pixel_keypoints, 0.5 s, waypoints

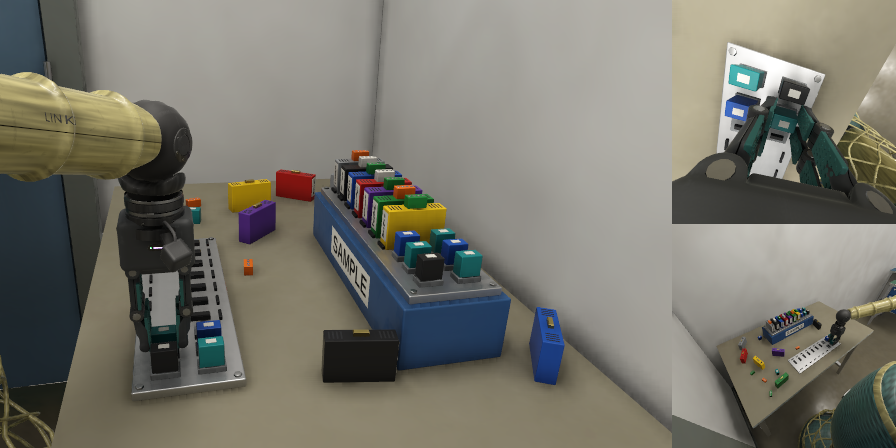R -211 125 696, -5 93 36, -96 6 -27, 29. Base. Camera 435, 5 -93 -37

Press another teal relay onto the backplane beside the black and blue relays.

R321516501354646504301655498 B500500500
